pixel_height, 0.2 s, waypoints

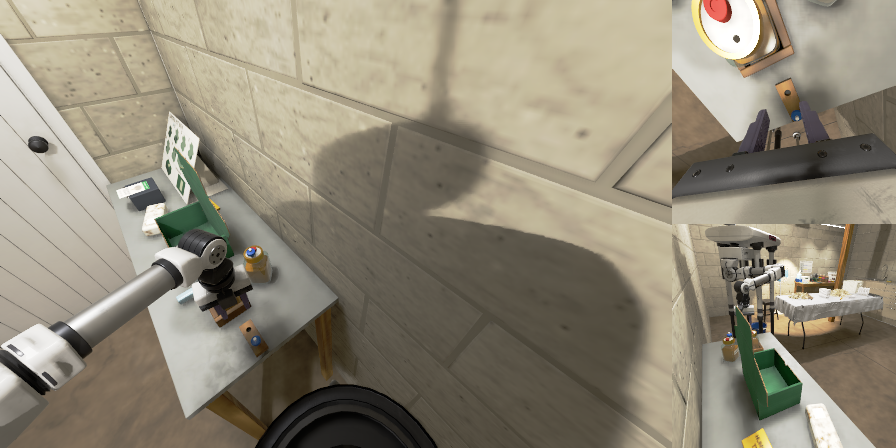R -251 575 307, -1 100 0, 86 1 51, 43. Base. Camera 697, 0 68 73, 100 0 0

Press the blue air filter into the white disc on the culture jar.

R246325093500500500500 B500500500
